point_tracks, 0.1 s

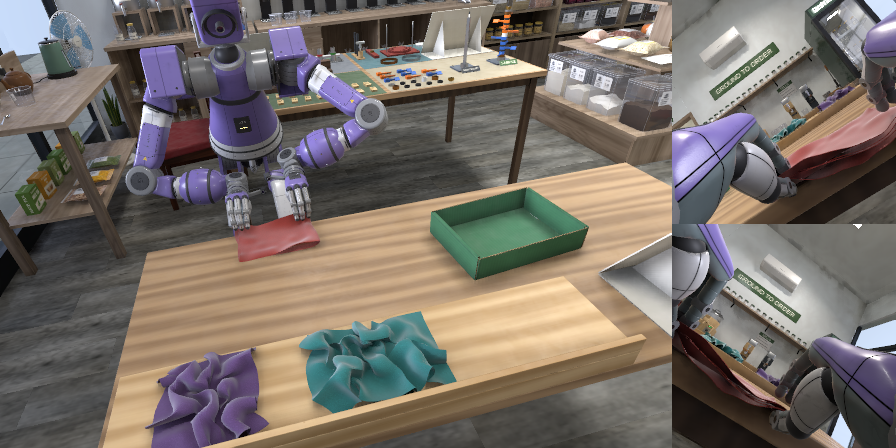R -254 9 1154, 22 91 -36, 6 -38 -92, 16, tips 15 31 124, 21 62 126, 4 63 125, -13 62 122. L -108 -22 1172, 20 97 -12, -11 15 98, 0, tips 15 -38 125, 20 -53 126, 4 -53 126, -13 -47 122. Base. Camera 658, -7 -82 -57
0: (239.1, 188.9, 1.197)
1: (246.0, 228.5, 1.171)
2: (244.2, 223.7, 1.137)
3: (0.015, 0.031, 0.124)
4: (0.021, 0.062, 0.126)
5: (0.004, 0.063, 0.125)
6: (-0.013, 0.062, 0.122)
10: (289.5, 175.4, 1.187)
11: (297.3, 216.0, 1.182)
12: (297.5, 214.8, 1.162)
13: (0.015, -0.038, 0.125)
14: (0.020, -0.053, 0.126)
15: (0.004, -0.053, 0.126)
16: (-0.013, -0.047, 0.122)
base: (0.000, 0.000, 0.000)

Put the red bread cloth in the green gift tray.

0: (238.8, 188.6, 1.195)
1: (245.5, 228.0, 1.167)
2: (244.1, 224.2, 1.139)
3: (0.015, 0.033, 0.124)
4: (0.021, 0.057, 0.125)
5: (0.004, 0.058, 0.125)
6: (-0.013, 0.057, 0.122)
10: (289.5, 175.4, 1.187)
11: (297.3, 216.1, 1.182)
12: (297.5, 214.9, 1.163)
13: (0.017, -0.060, 0.117)
14: (0.020, -0.040, 0.121)
15: (0.004, -0.045, 0.123)
16: (-0.013, -0.046, 0.122)
